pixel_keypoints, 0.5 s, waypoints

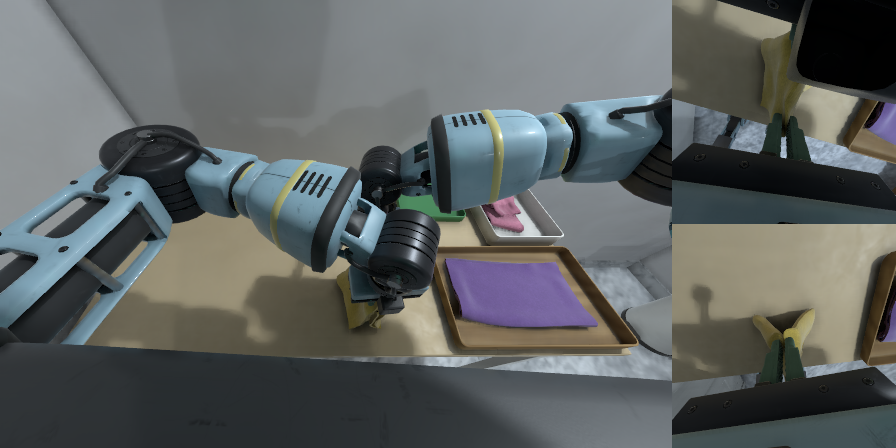R 69 70 493, 0 69 73, 100 -6 5, 6. L 76 144 431, -1 55 84, 100 -7 6, 8. Base. Head 3 52. Camera 563, 0 -62 -78

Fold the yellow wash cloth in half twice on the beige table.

R560476476545537480555536480 L581565474568600480555602480 B500500500
